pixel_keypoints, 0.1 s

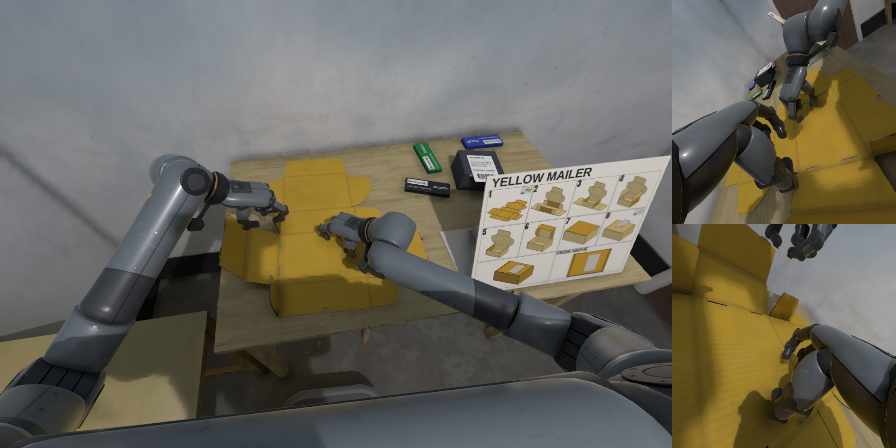R 3 52 753, -15 47 87, -75 -63 20, 29, tips 18 14 112, 26 74 110, 6 44 75, -13 40 67. L -163 -4 656, 9 55 83, -93 36 -13, 17, tips 18 -22 108, 26 -68 109, 6 -44 74, -13 -40 66. Base. Head -6 54. Camera 662, 0 -58 -81

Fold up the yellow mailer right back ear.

R520480514518523511503504514t500498499i501506502m500500500r500500499 L430457561440504555451496556t500493498i499507497m500500498r500499498 B500500500
